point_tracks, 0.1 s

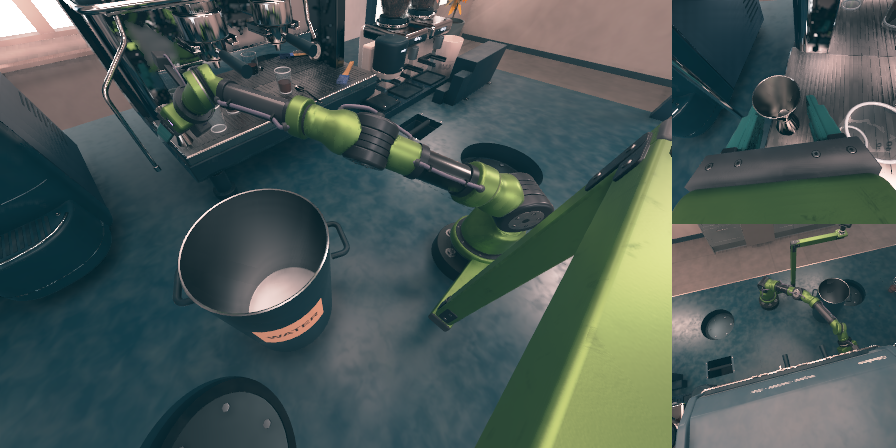R -391 -236 551, -73 4 68, 46 -72 53, 60. Camera 538, 0 -60 -80
0: (190.0, 108.0, 0.469)
1: (161.9, 135.2, 0.530)
2: (189.0, 119.2, 0.572)

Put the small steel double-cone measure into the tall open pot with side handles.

0: (188.6, 109.1, 0.473)
1: (160.6, 135.8, 0.533)
2: (187.6, 120.0, 0.576)
